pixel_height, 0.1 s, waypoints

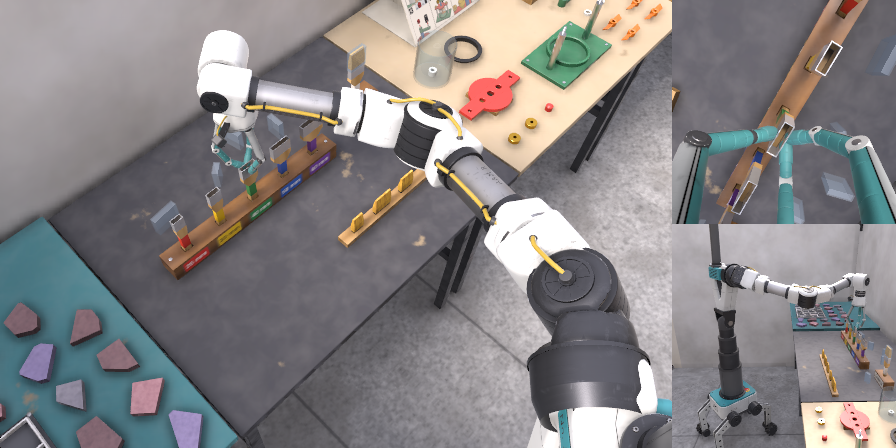R -185 1035 802, 1 100 -1, -70 1 71, 5, tips 0 -14 199, 4 5 197, -4 5 198. Base. Camera 1188, 0 84 54, 100 0 0

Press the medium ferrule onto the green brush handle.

R246166149499500499495t500502499i499498499m502498499 B500500500
